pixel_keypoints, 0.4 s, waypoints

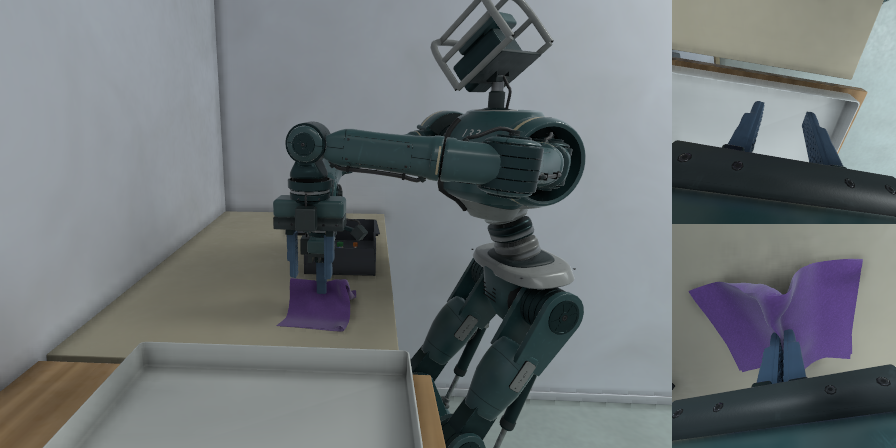R -31 138 1101, -1 97 25, -10 25 -96, 3. L -41 76 827, 0 97 25, 99 3 -13, 46. Base. Camera 1284, 0 -97 -25

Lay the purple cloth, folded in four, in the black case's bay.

R485463487486541484484545490 L473460500494568500455565500 B500500500
